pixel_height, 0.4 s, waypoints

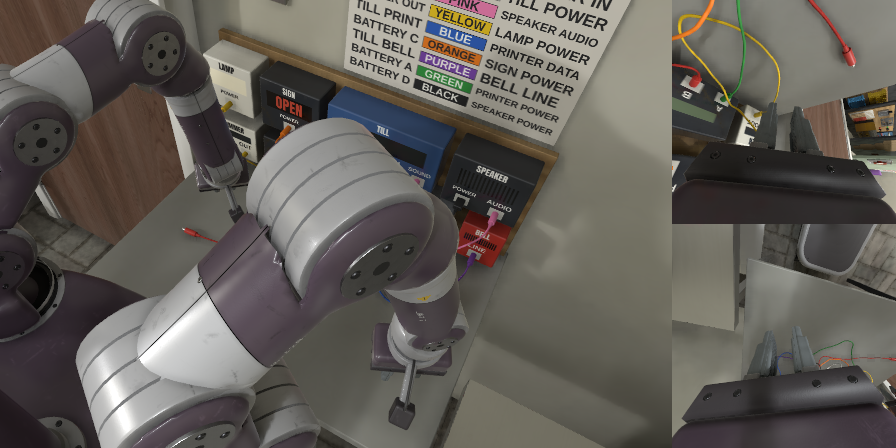R 131 689 293, 1 99 14, -100 0 6, 24. L -185 785 730, -13 84 53, -97 0 -24, 22. Base. Camera 896, 5 78 63, 100 -6 0

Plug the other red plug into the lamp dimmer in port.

R397369206 L204196100501443501500 B500500500
